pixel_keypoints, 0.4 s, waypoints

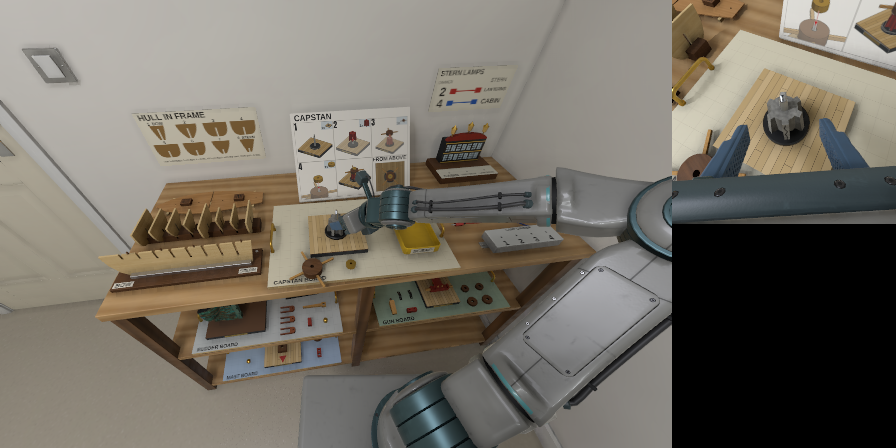R 27 -12 713, -43 9 90, 80 -43 42, 71. Camera 613, 0 -71 -71

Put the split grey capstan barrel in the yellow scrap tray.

R532485504497502507520483501
